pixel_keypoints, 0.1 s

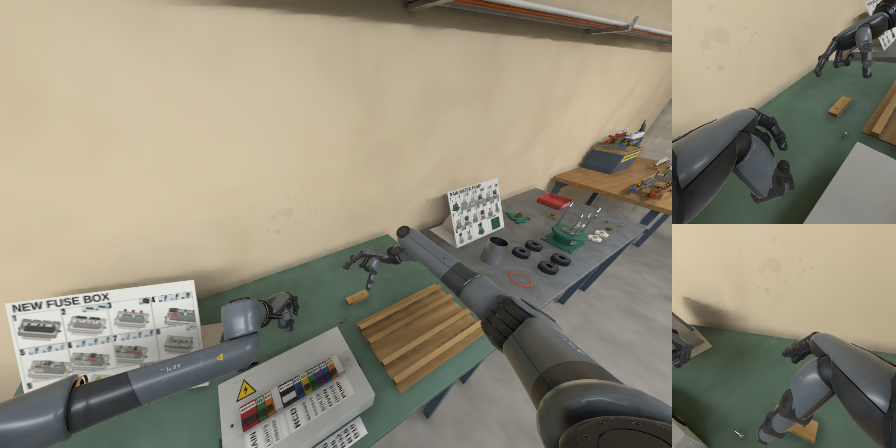R 75 182 792, -57 82 6, -59 -46 67, 96, tips 16 -13 122, 29 105 124, 6 107 125, -13 40 66. L -126 283 667, 34 77 54, 5 56 -83, 4, tips 17 -32 107, 25 -61 109, 6 -44 75, -13 -40 67. Base. Head -14 34. Camera 1565, 0 -83 -56

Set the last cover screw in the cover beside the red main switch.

R540534500529589507511563493t500517502i499489501m500489500r500500500 L443603506462644509462633508t500500500i499500500m500500500r500500500 B500500500 E500500
